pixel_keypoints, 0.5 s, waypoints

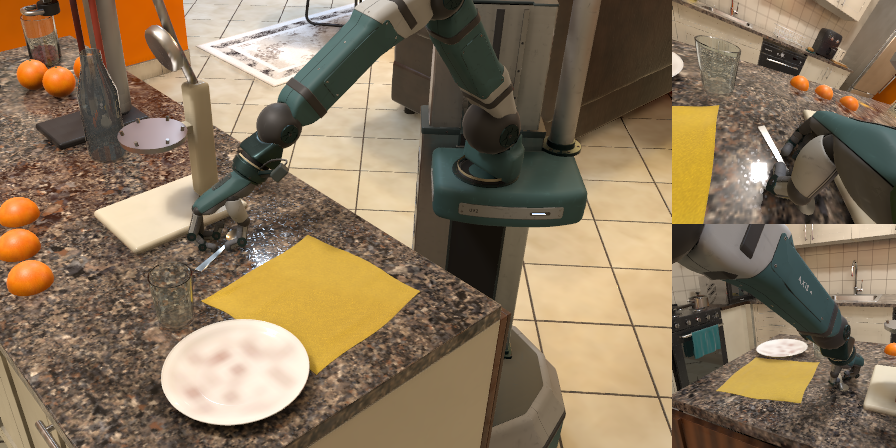R -197 48 1296, 3 97 26, -99 7 -13, 5, tips 18 31 107, 18 58 108, 6 43 74. Camera 758, 0 -83 -56

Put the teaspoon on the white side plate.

R378438500389541500377542500t500505499i501494500m500500501
